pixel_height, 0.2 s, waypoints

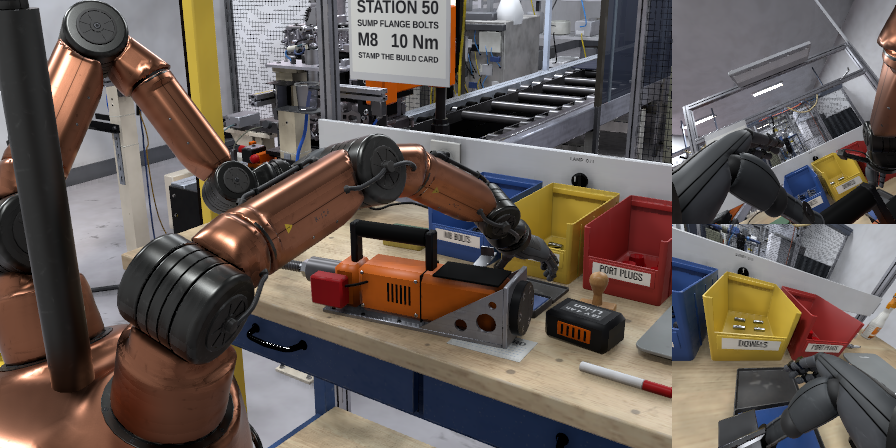R 314 563 1342, -12 86 49, 98 2 21, 81, tips 12 -11 103, 17 89 104, 3 90 105, -11 90 102. L 15 368 1272, 79 57 21, -35 71 -61, 81, tips 12 10 103, 17 -89 104, 4 -89 106, -11 -90 102. Camera 619, -1 33 95, 100 4 0

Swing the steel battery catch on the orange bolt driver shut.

R515264065500500500500t500500500m500500500r500500500 L352182252t500500500i500500500m500500500r500501499
